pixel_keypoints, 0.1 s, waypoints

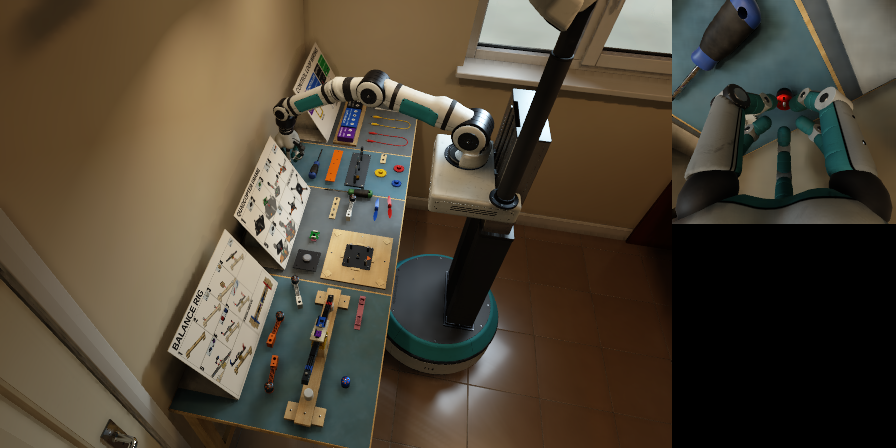R -201 -280 1976, 0 65 76, -98 -16 13, 33, tips 0 -26 145, 23 -7 144, 14 19 144, -14 20 144, -23 -8 144. Base. Camera 1378, 1 -65 -76

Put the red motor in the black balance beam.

R450372506460407505446404506t500497502i505498503m503505503r497504503l496499503 B500500500
